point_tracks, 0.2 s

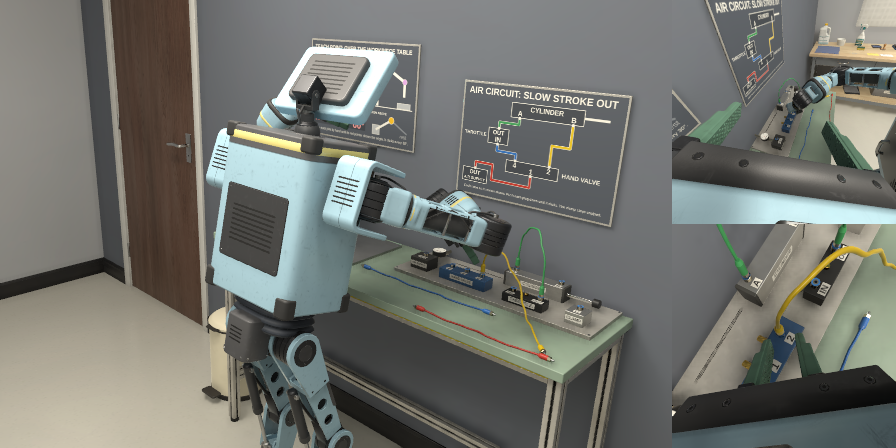R 427 106 1997, 55 82 17, -7 25 -97, 30. L 57 -341 2082, 86 44 -26, -47 50 -73, 110. Base. Camera 812, 2 -95 -31
0: (452.8, 225.7, 1.976)
1: (472.0, 254.9, 2.021)
2: (474.2, 259.8, 1.972)
10: (320.9, 102.8, 2.113)
11: (343.3, 125.1, 2.035)
12: (361.6, 110.0, 2.130)
base: (0.000, 0.000, 0.000)

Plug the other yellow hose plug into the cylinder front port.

0: (459.2, 226.8, 1.938)
1: (475.1, 258.3, 1.985)
2: (481.2, 261.3, 1.936)
10: (321.0, 102.7, 2.112)
11: (343.5, 125.1, 2.034)
12: (361.7, 110.0, 2.129)
